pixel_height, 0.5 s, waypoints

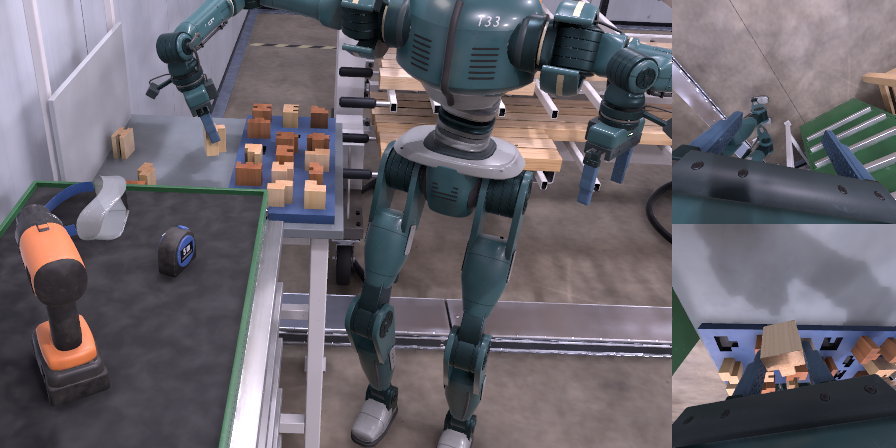R -247 696 1525, 32 94 10, -28 0 96, 47. L 489 592 1136, 0 100 0, -71 0 -71, 110. Base. Camera 825, 2 52 85, 100 -4 0

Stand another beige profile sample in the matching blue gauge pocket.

R226140132500435500495 L601185233 B500500500
